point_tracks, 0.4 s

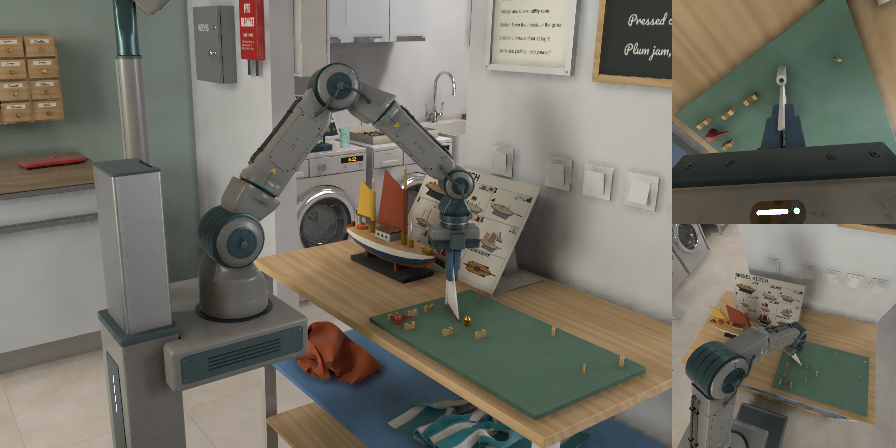R 274 120 1624, 1 96 28, 100 -3 7, 2. Camera 671, 0 -96 -28
0: (453.3, 225.3, 1.590)
1: (446.7, 274.2, 1.623)
2: (455.9, 273.9, 1.624)

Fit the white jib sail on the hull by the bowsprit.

0: (452.2, 209.6, 1.589)
1: (446.1, 258.9, 1.622)
2: (454.4, 258.6, 1.623)
